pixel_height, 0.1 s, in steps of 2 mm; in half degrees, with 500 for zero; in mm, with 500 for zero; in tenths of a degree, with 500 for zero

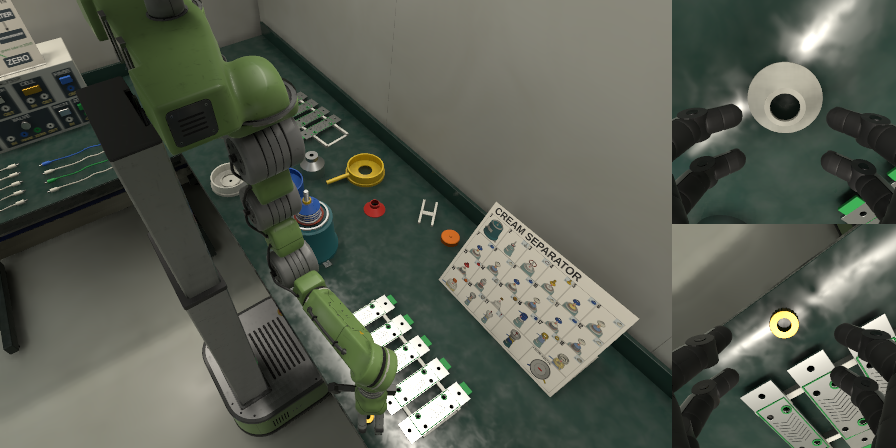R 53 1052 317, 0 100 0, 1 0 100, 74, tips 19 -45 146, 18 45 146, -18 45 146, -18 -45 147. L -311 1080 1337, 1 100 -1, 20 1 98, 56, tips 18 36 137, 18 -36 137, -18 -36 137, -18 36 137. Base. Camera 1919, -2 77 64, 100 2 0

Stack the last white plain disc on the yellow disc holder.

R368406433500500500501t500500500i500501500m500501500r500499500 L261141412501500500499t500500500i500500500m500499500r500500500 B500500500
